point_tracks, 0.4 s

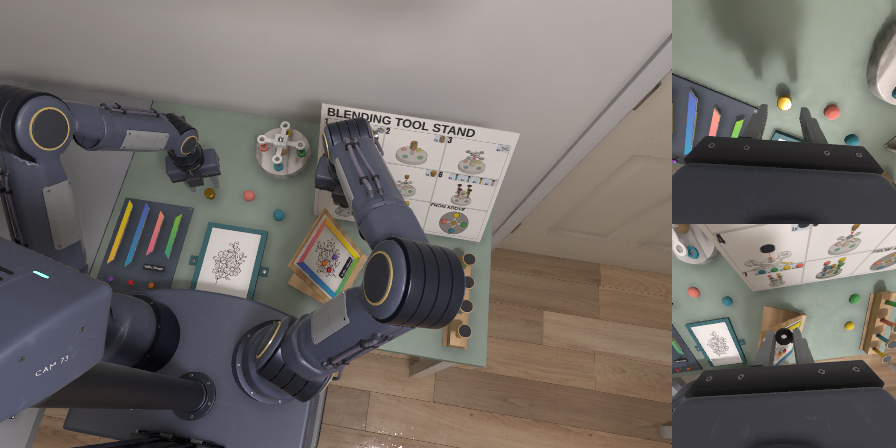R 19 -49 964, 0 38 93, 97 21 -8, 24. L -322 -97 1153, 0 37 93, 98 -18 7, 46. Base. Camera 1105, 0 -37 -93
0: (345.9, 171.0, 0.852)
1: (333.9, 196.8, 0.965)
2: (355.1, 201.4, 0.962)
10: (189.4, 159.5, 1.041)
11: (216.9, 181.3, 1.155)
12: (189.8, 185.9, 1.150)
base: (0.000, 0.000, 0.000)

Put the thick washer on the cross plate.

0: (317.4, 132.6, 0.882)
1: (309.5, 162.1, 0.994)
2: (328.3, 165.8, 0.991)
10: (189.4, 159.5, 1.041)
11: (216.9, 181.3, 1.155)
12: (189.8, 186.0, 1.150)
